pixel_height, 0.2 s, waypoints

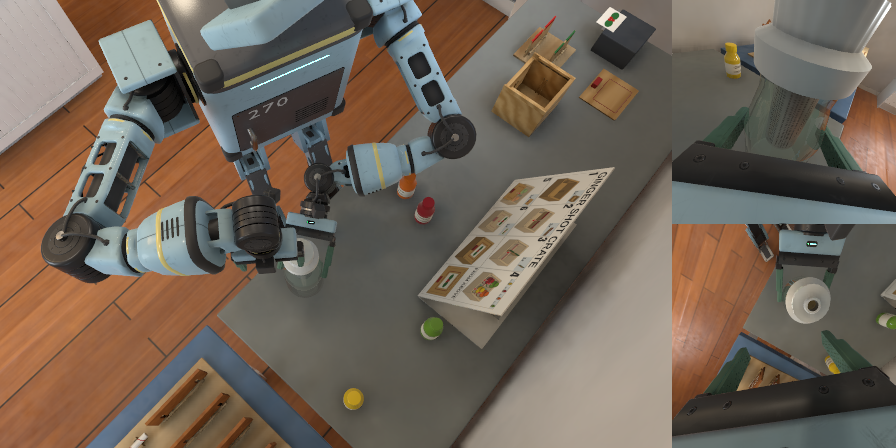R -124 944 290, 0 100 0, 100 0 8, 100. L -75 1119 330, -19 34 -92, -98 0 21, 93. Base. Camera 1219, 0 93 37, 100 0 0

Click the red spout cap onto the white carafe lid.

R244281281500476501504 L302267100500500500491 B501501500
